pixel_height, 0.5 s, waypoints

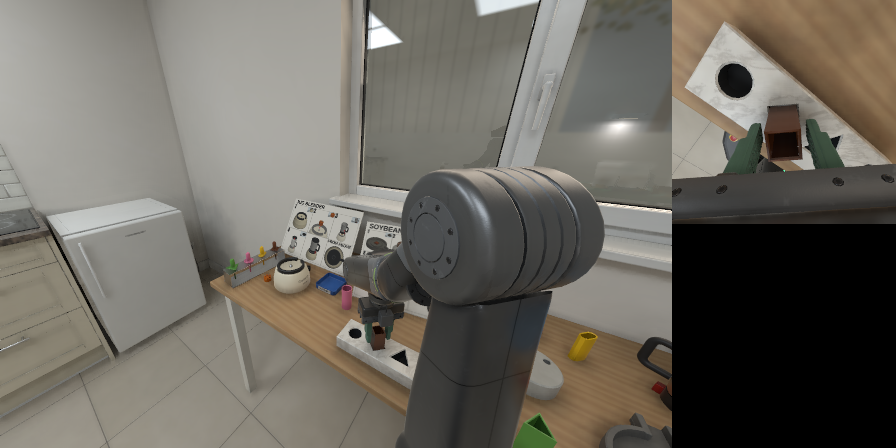R 116 517 461, 0 100 0, 98 0 18, 45. Base. Camera 595, 0 37 93, 100 0 0

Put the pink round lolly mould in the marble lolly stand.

R376320122500500500527 B500500500
